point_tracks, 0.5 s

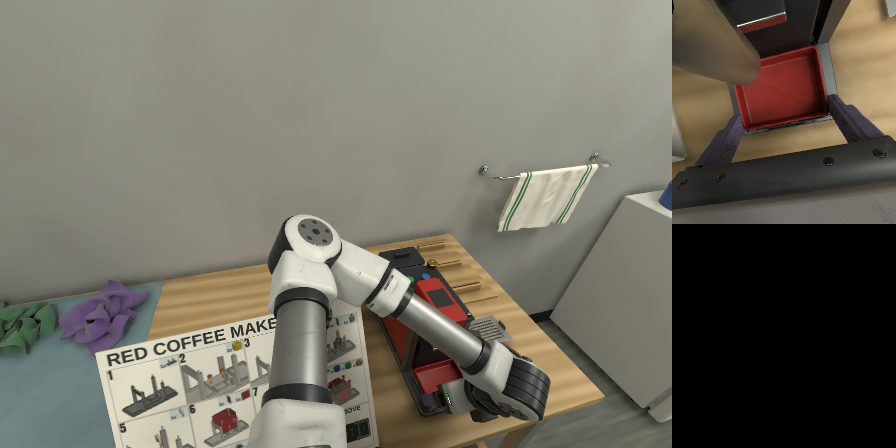R 237 348 615, -11 51 85, 97 -14 21, 99. Base. Camera 680, 0 -82 -57
0: (480.4, 389.5, 0.513)
1: (423.9, 399.4, 0.603)
2: (475.2, 384.3, 0.628)
base: (0.000, 0.000, 0.000)

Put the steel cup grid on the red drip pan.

0: (482.8, 389.7, 0.507)
1: (422.9, 400.8, 0.595)
2: (479.4, 384.2, 0.622)
